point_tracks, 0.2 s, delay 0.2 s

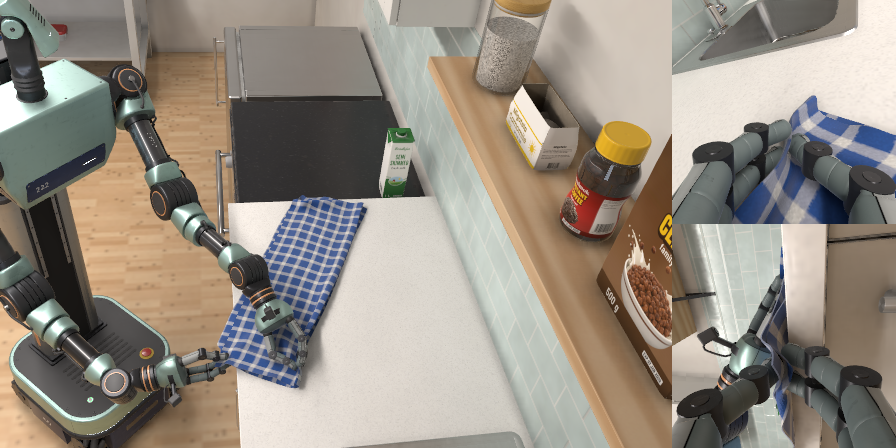R -260 310 1523, 96 -23 12, 8 70 71, 0, tips 0 -9 146, 12 6 148, -12 6 148. L -87 309 1508, 50 84 -20, -87 50 -5, 0, tips 0 11 146, 12 -3 148, -12 -4 148. Camera 2194, 9 -73 -68
0: (169.2, 372.1, 1.509)
1: (220.5, 356.1, 1.516)
2: (222.3, 360.9, 1.531)
3: (0.000, -0.009, 0.146)
4: (0.012, 0.006, 0.148)
5: (-0.012, 0.006, 0.148)
10: (271.1, 313.5, 1.533)
11: (292.6, 361.9, 1.508)
12: (300.3, 357.4, 1.509)
13: (0.000, 0.011, 0.146)
14: (0.012, -0.003, 0.148)
15: (-0.012, -0.004, 0.148)

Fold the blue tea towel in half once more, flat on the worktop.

0: (169.1, 372.1, 1.509)
1: (220.5, 356.1, 1.516)
2: (222.2, 360.9, 1.531)
3: (0.000, 0.011, 0.136)
4: (0.012, -0.010, 0.140)
5: (-0.012, -0.010, 0.140)
10: (271.5, 309.0, 1.522)
11: (293.2, 357.7, 1.497)
12: (300.9, 353.1, 1.498)
13: (0.000, -0.011, 0.136)
14: (0.012, 0.012, 0.140)
15: (-0.012, 0.008, 0.140)
